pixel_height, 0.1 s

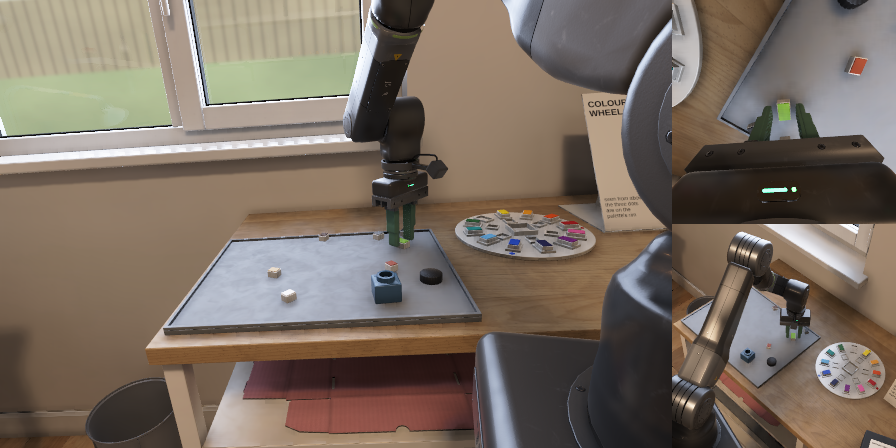R 110 283 724, 0 100 0, -75 1 -67, 33. Base. Camera 312, -2 32 95, 100 7 0

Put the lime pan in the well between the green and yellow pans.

R400237027500500500500 B500500500
